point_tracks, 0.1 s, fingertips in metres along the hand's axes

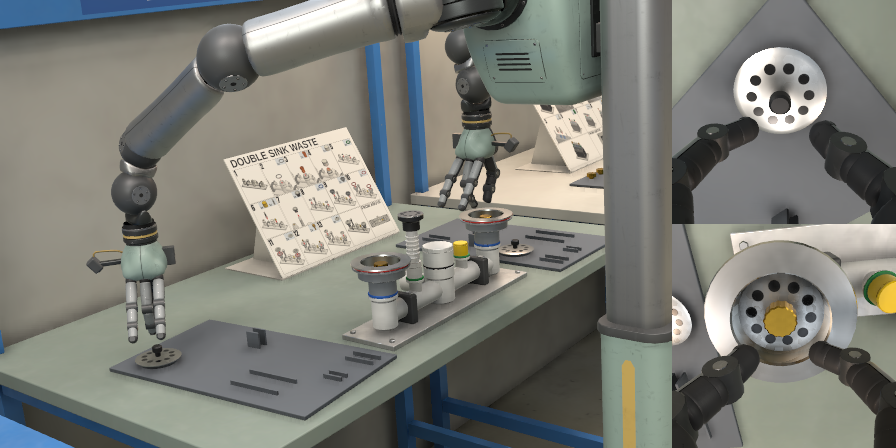R 296 -54 1951, 8 96 25, -66 24 -71, 31, tips 0 -25 145, 23 99 133, 0 23 146, -23 102 129. L -322 170 1678, 9 96 25, -10 -25 96, 31, tips 0 25 145, 23 -103 129, 0 -24 146, -23 -103 129. Base. Camera 641, -9 -96 -25
0: (476.7, 138.9, 1.921)
1: (486.2, 194.0, 1.969)
2: (472.5, 199.5, 1.933)
3 thumb: (0.000, -0.025, 0.145)
4 index: (0.023, 0.099, 0.133)
5 middle: (0.000, 0.023, 0.146)
6 ring: (-0.023, 0.102, 0.129)
10: (142.5, 254.7, 1.647)
11: (153.3, 314.9, 1.702)
12: (150.8, 324.9, 1.653)
13 thumb: (0.000, 0.025, 0.145)
14 index: (0.023, -0.103, 0.129)
15 middle: (0.000, -0.024, 0.146)
16 ring: (-0.023, -0.103, 0.129)
base: (0.000, 0.000, 0.000)

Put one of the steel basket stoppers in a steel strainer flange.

0: (482.1, 148.6, 1.920)
1: (491.5, 203.4, 1.968)
2: (477.9, 209.2, 1.932)
4 index: (0.023, 0.103, 0.129)
5 middle: (0.000, 0.024, 0.146)
6 ring: (-0.023, 0.102, 0.130)
10: (142.6, 254.7, 1.647)
11: (153.3, 314.8, 1.703)
12: (150.9, 324.9, 1.653)
13 thumb: (0.000, 0.026, 0.145)
14 index: (0.023, -0.102, 0.130)
16 ring: (-0.023, -0.102, 0.130)
